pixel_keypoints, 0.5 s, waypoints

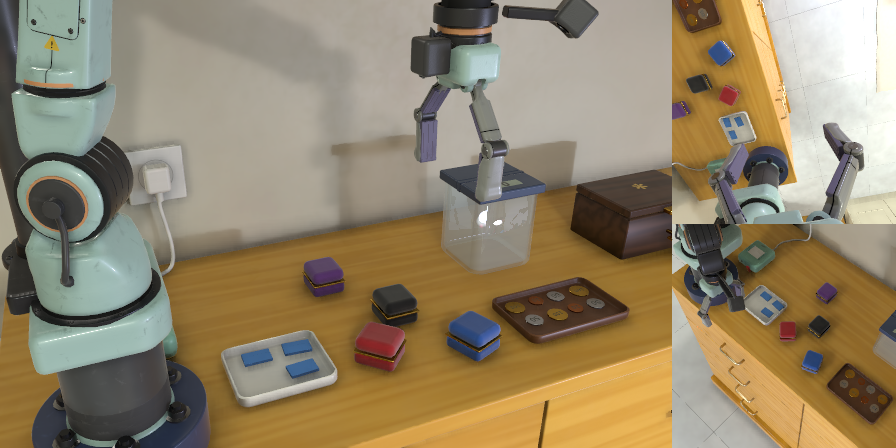R 94 -41 518, 1 90 43, 38 39 -83, 80. Camera 497, -1 -90 -43

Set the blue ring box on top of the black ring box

R648386821607519769674573822
